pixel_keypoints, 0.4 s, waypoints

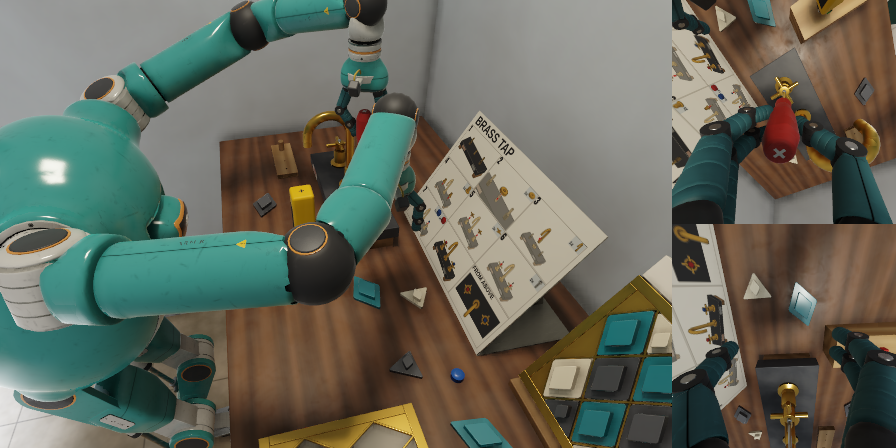R 96 11 814, 2 76 65, -97 16 -16, 104, tips 0 -61 146, 12 60 147, -12 60 147. L 55 -189 858, 3 76 65, -94 -21 28, 17, tips 0 17 145, 12 -19 146, -12 -15 146. Base. Camera 692, -2 -76 -65

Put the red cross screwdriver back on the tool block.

R553429501579499501518515501t500500500i500500500m500500499 L527267496520354495531357499t500484494i500517494m500508497 B500500500
